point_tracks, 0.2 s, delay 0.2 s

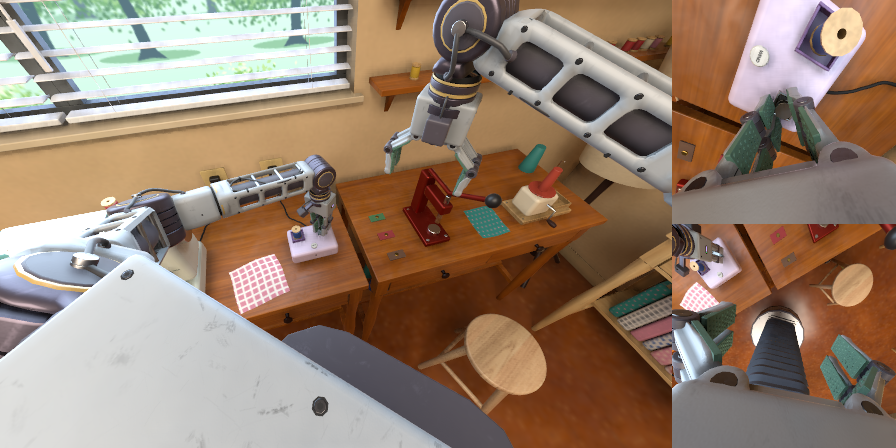R 162 -87 479, 0 65 76, 88 37 -31, 112. L -48 7 888, 0 64 77, -88 -37 31, 19. Camera 764, 0 -64 -76
0: (443.9, 112.0, 0.387)
1: (389.3, 164.8, 0.499)
2: (460.1, 187.1, 0.458)
10: (319.5, 200.1, 0.796)
11: (316.1, 223.0, 0.894)
12: (326.0, 227.3, 0.882)

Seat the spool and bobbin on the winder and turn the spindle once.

0: (444.0, 112.0, 0.387)
1: (389.3, 164.8, 0.499)
2: (460.1, 187.1, 0.458)
10: (319.4, 200.7, 0.797)
11: (316.8, 223.8, 0.894)
12: (325.3, 227.5, 0.884)
